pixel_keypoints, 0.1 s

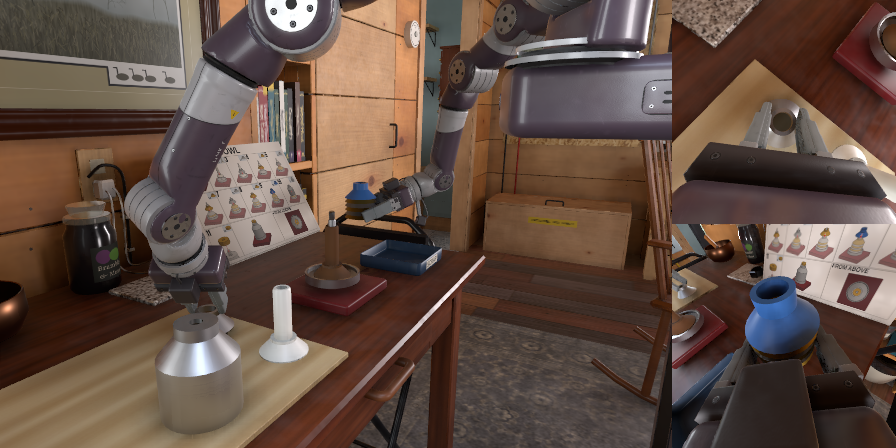R 68 -30 1170, -90 42 -13, -24 -22 95, 79. L -202 123 719, 3 62 78, 100 0 -3, 36. Base. Camera 1103, -1 -97 -23

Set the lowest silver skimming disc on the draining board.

R566452500530486505521475496 L352563506386626506358625505 B500500500
